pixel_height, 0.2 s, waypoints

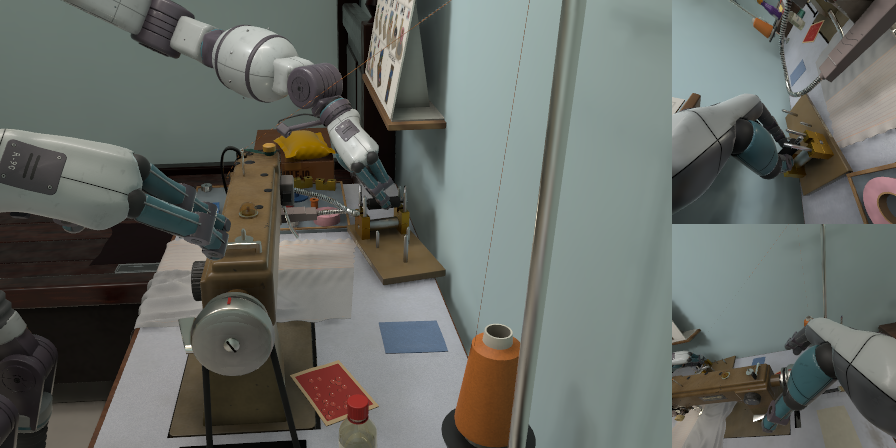R -185 241 537, 14 71 69, 98 0 -20, 119, tips 21 -14 152, 30 130 154, 6 130 155. L 78 456 1125, 48 88 6, -30 10 95, 6, tips 21 -39 153, 24 -75 155, 9 -56 78. Base. Camera 547, -1 41 91, 100 2 0

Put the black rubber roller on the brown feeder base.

R140224306t500500500i500500500m500500500 L380198088500500500494t502486496i502515495m500500500 B500500500
